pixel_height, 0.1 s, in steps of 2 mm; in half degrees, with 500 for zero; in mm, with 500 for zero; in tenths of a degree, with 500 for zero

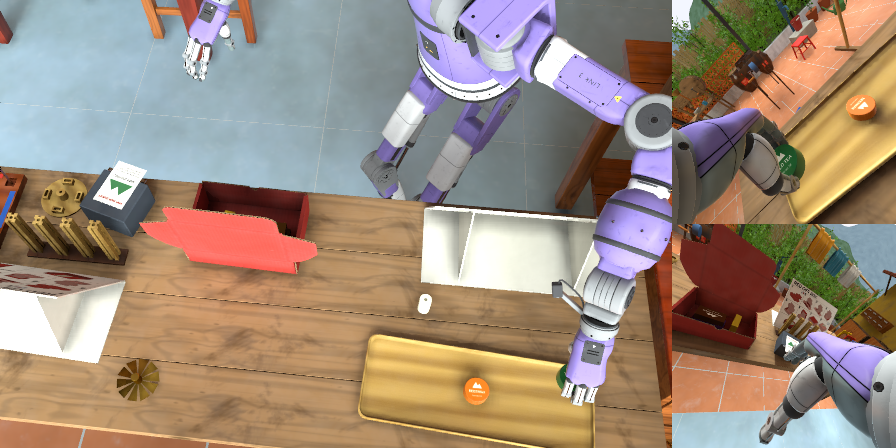R -293 1135 1056, -5 100 -8, -53 -9 -84, 96, tips 15 -12 123, 21 104 125, 4 106 125, -12 106 121. L 431 1255 355, 11 99 1, 27 -4 96, 46, tips 15 -16 124, 21 -76 125, 4 -78 126, -13 -70 122. Base. Camera 2142, -1 88 48, 100 2 0

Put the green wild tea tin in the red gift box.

R215060503t500500500i500502500m500500500r500500500 L550366461485518510485t502472493i499519496m501512497r500500500 B500500500
